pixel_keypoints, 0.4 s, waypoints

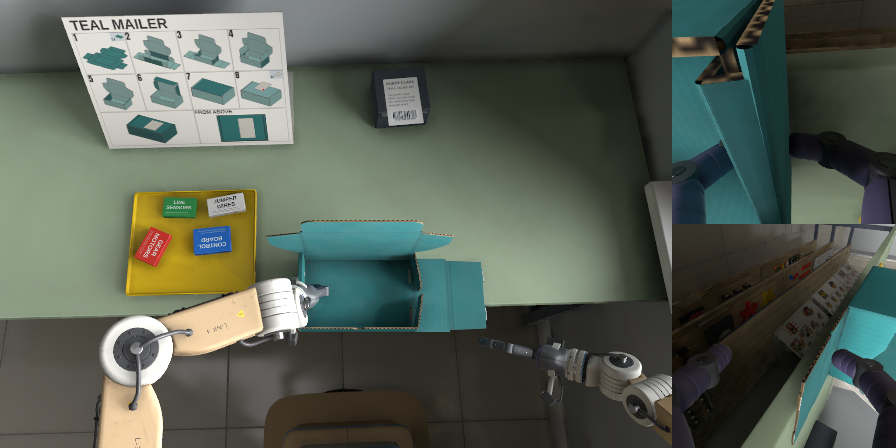R 323 248 1096, -83 -13 54, -50 -26 -83, 76, tips 0 -48 146, 0 45 147. L -71 132 1108, 6 -5 100, -100 0 6, 4, tips 0 9 129, 0 -11 130. Base. Camera 1930, 0 -30 -96

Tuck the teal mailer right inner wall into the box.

R703682560648663540642658557t500512499i500482498 L457608501461592500470592501t500482485i500522487 B500500500
